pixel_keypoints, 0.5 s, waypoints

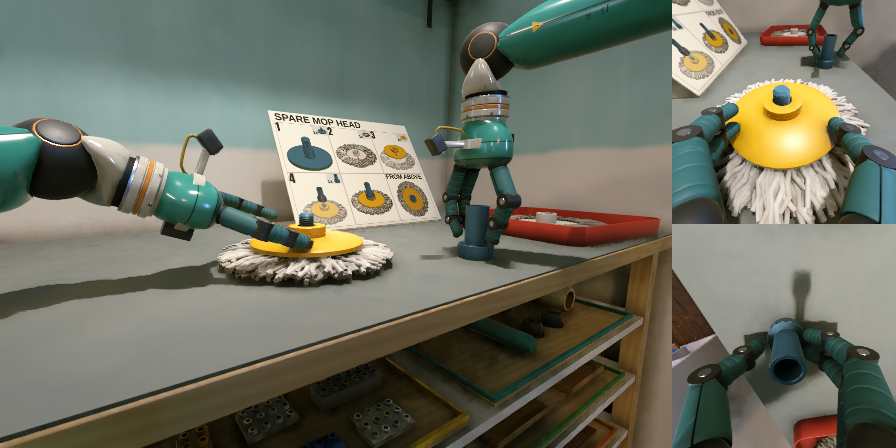R 201 7 462, 0 99 14, -26 -14 96, 42, tips 0 -30 146, 12 29 147, -12 29 147. L -73 7 426, 78 28 56, 53 20 -83, 100, tips 0 59 146, 12 -58 147, -12 -58 147. Base. Camera 114, 0 -99 -14

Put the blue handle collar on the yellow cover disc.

R645378502650510523630503483t500510500i500489500m500489500 L350476504464541499428505507t500502500i500500500m500500500 B500500500
